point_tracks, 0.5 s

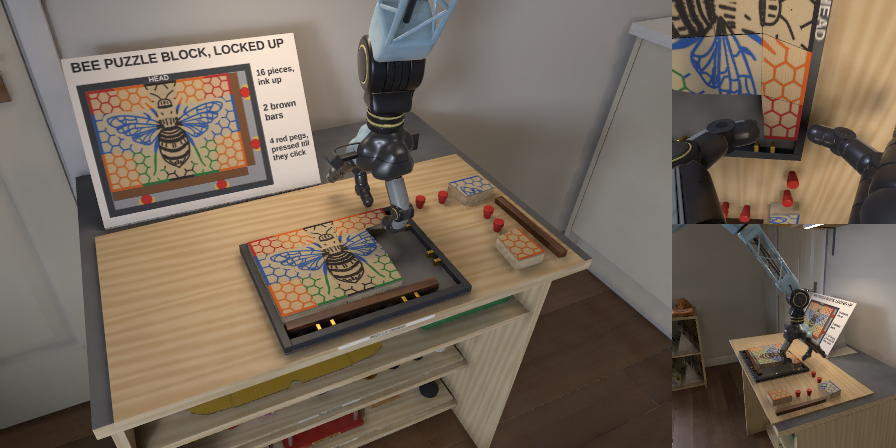R 74 -19 919, -2 78 63, -44 -57 70, 50, tips 0 -38 159, 30 125 157, 0 35 161, -30 124 157. Camera 591, 1 -79 -62
0: (381.3, 154.9, 0.844)
1: (386.2, 223.7, 0.894)
2: (367.0, 202.1, 0.943)
3: (0.000, -0.038, 0.159)
4: (0.030, 0.125, 0.157)
5: (0.000, 0.035, 0.161)
6: (-0.030, 0.124, 0.157)

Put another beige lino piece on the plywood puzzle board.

0: (381.7, 157.1, 0.846)
1: (385.9, 224.9, 0.899)
2: (367.9, 204.6, 0.944)
3: (0.000, -0.034, 0.158)
5: (0.000, 0.032, 0.160)
6: (-0.030, 0.123, 0.158)
